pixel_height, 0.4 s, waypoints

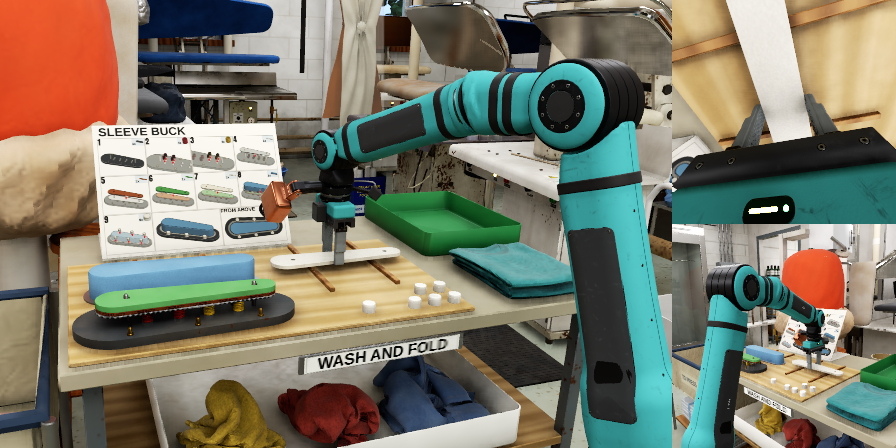R 12 455 1297, 0 100 0, 37 0 -93, 56. Base. Camera 490, 1 29 96, 100 -4 0

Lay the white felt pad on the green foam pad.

R322231092500500500492 B500500500
